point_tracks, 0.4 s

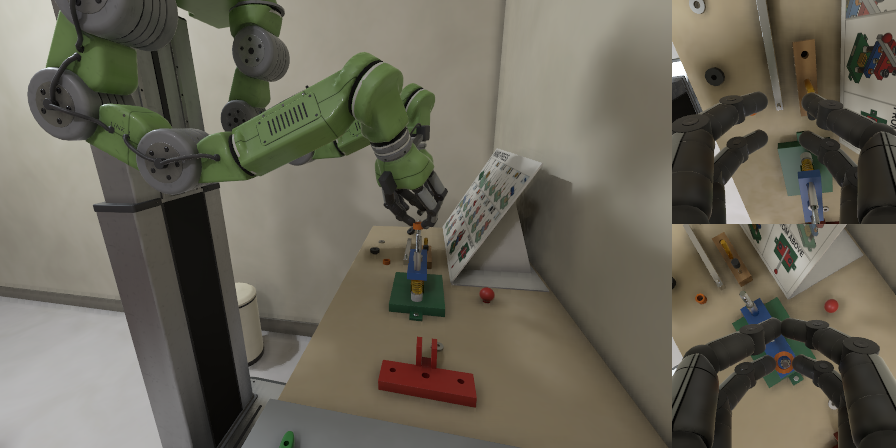R 159 -18 581, 46 65 60, 69 16 -70, 0, tips 18 -8 143, 18 5 142, -18 14 146, -18 -15 146. L 200 -43 815, 5 96 28, 90 8 -43, 27, tips 19 21 147, 18 -21 147, -18 -22 147, -18 22 147. Base. Camera 345, -6 -96 -28
0: (399.7, 163.3, 0.508)
1: (416.4, 212.4, 0.588)
2: (426.0, 213.9, 0.574)
3: (0.018, -0.008, 0.143)
4: (0.018, 0.005, 0.142)
5: (-0.018, 0.014, 0.146)
6: (-0.018, -0.015, 0.146)
10: (412.8, 159.7, 0.781)
11: (421.2, 207.1, 0.805)
12: (403.1, 206.1, 0.825)
13: (0.019, 0.021, 0.147)
14: (0.018, -0.021, 0.147)
15: (-0.018, -0.022, 0.147)
16: (-0.018, 0.022, 0.147)
base: (0.000, 0.000, 0.000)

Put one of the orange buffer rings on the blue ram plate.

0: (400.0, 167.7, 0.509)
1: (416.4, 215.7, 0.589)
2: (426.0, 217.4, 0.575)
3: (0.018, -0.005, 0.142)
4: (0.018, 0.000, 0.140)
5: (-0.018, 0.001, 0.141)
6: (-0.018, -0.001, 0.141)
10: (412.3, 172.1, 0.789)
11: (420.7, 218.6, 0.813)
12: (403.0, 217.4, 0.833)
13: (0.019, 0.021, 0.146)
14: (0.018, -0.022, 0.147)
15: (-0.018, -0.021, 0.147)
16: (-0.018, 0.023, 0.147)
